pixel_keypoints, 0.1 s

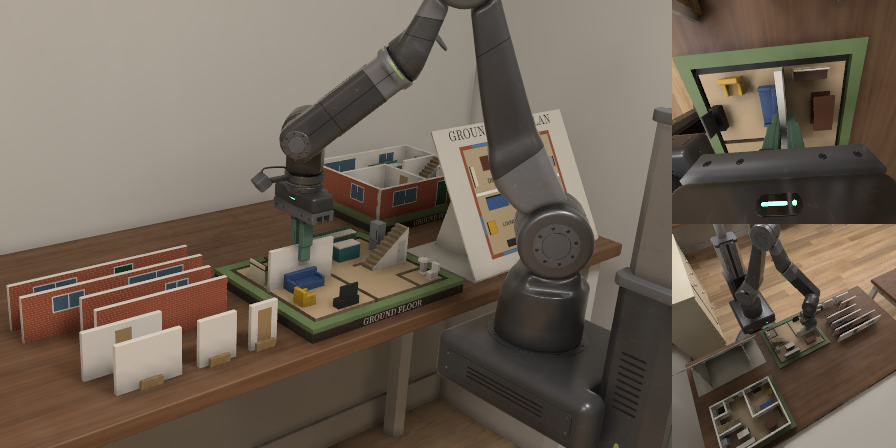R -62 51 1517, -6 93 35, -64 -31 70, 7. Base. Camera 1460, 6 -94 -35

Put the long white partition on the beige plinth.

R467449501468547503461541499 B500500500
